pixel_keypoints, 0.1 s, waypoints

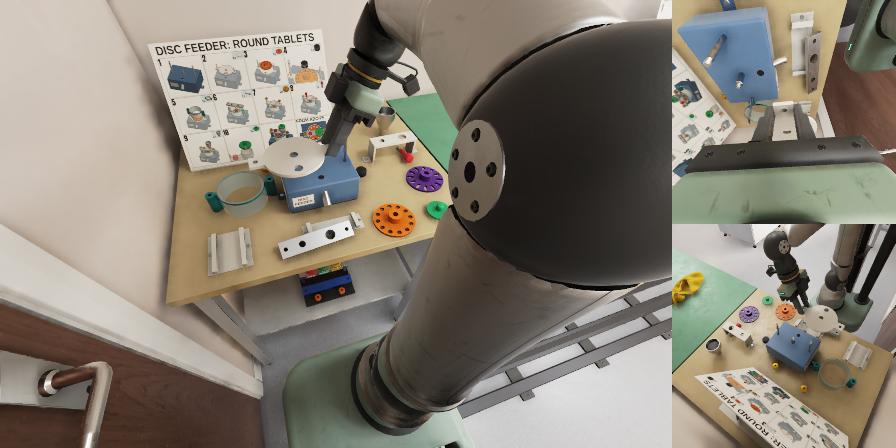R -10 -151 490, -42 66 63, 29 75 -59, 27. Base. Camera 486, 0 -62 -79

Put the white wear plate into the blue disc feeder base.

R534261595502349563505356598
